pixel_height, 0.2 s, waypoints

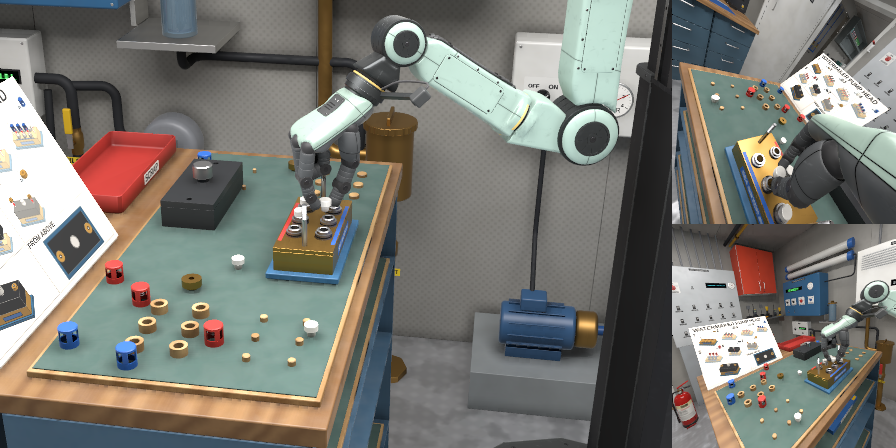R -14 612 1387, -3 100 -1, -91 -3 -42, 5, tips 19 39 148, 21 72 150, 8 54 76, -13 52 67. Base. Camera 720, 0 43 90, 100 -1 0

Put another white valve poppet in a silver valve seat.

R327200100500500499495t501509497i501492497m500499501r500500500
